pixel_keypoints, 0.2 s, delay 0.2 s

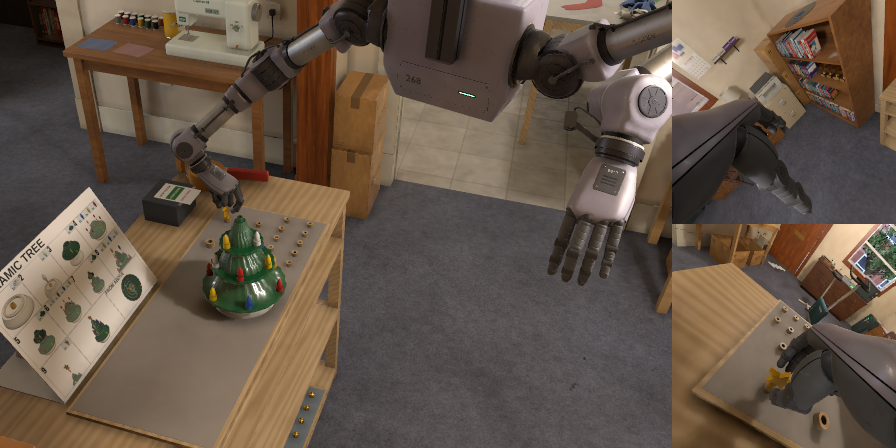R -314 -52 1982, -4 80 60, 96 19 -19, 31, tips 15 24 124, 23 70 125, 5 70 125, -11 40 66, -27 37 60. L 344 35 1005, -4 80 60, 52 -50 70, 96, tips 15 12 123, 26 -105 124, 5 -106 125, -16 -106 122, -40 -102 103. Base. Camera 2083, 4 -80 -60

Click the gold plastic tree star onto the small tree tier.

R388419500384469500398473501t500504500i500494500m500496500r500500500l500500501 B500500500
